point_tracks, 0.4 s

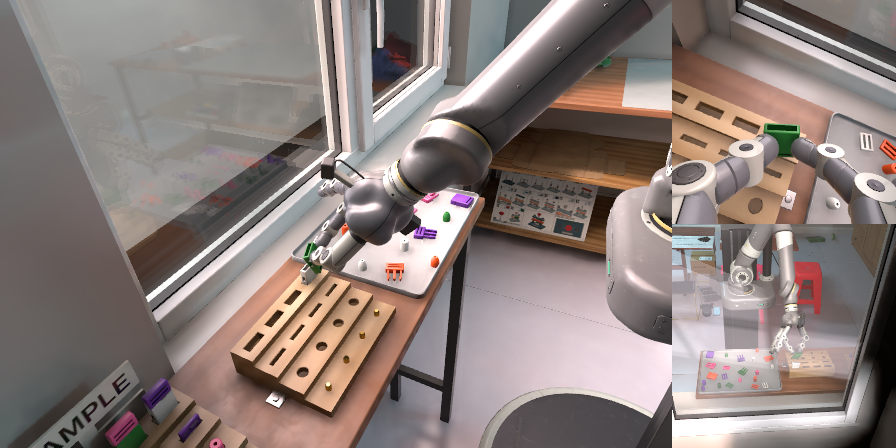R -20 36 706, -59 48 65, 19 -70 69, 10, tips 0 -17 176, 30 110 168, 0 17 178, -30 110 168. Camera 552, -8 -82 -56
0: (371.2, 208.1, 0.628)
1: (320.6, 253.1, 0.696)
2: (324.7, 239.0, 0.717)
3: (0.000, -0.017, 0.176)
4: (0.030, 0.110, 0.168)
5: (0.000, 0.017, 0.178)
6: (-0.030, 0.110, 0.168)

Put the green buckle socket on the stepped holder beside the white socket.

0: (368.9, 230.8, 0.617)
1: (309.1, 259.7, 0.687)
2: (314.2, 251.2, 0.701)
3: (0.000, -0.014, 0.175)
5: (0.000, 0.012, 0.176)
